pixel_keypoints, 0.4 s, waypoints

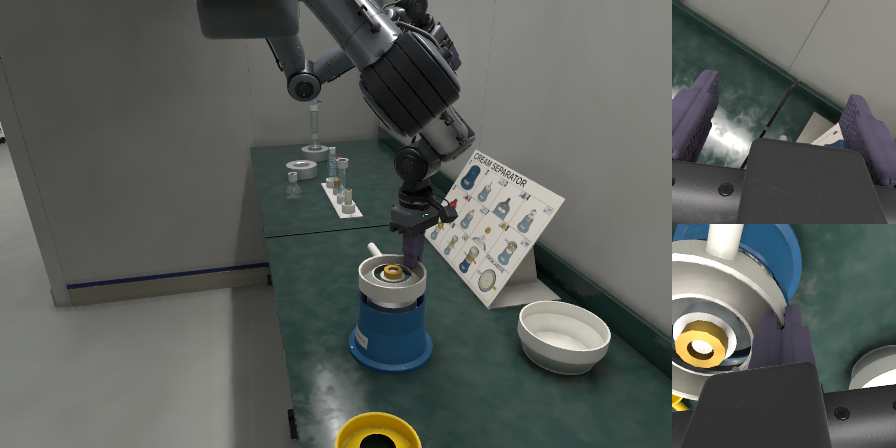R 156 73 959, 2 91 41, 73 -29 62, 4. L 317 -478 1398, 56 53 64, 58 31 -75, 94. Base. Camera 642, -2 -91 -41

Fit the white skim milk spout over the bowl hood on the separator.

R578479505572561507578557503 L588212500 B500500500
